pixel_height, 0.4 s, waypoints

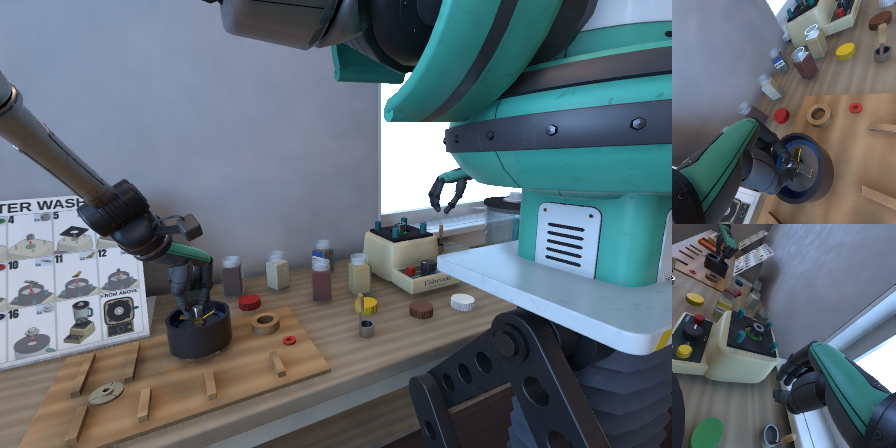R 305 193 942, -26 96 2, -96 -26 6, 10, tips 15 35 124, 21 59 125, 4 60 125, -12 60 122, -27 62 109. L -251 269 522, -1 100 0, -30 -1 -95, 4, tips 14 -31 124, 17 -55 125, 7 -45 63, -10 -43 56, -22 -42 51. Base. Camera 343, -1 24 97, 100 3 0

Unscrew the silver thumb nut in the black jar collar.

R442207150500500500501t500500500i500500500m500500500r500500500l500500500 L196306073500461500496t504486496i502512495m500500500r500500501l500500500 B500500500
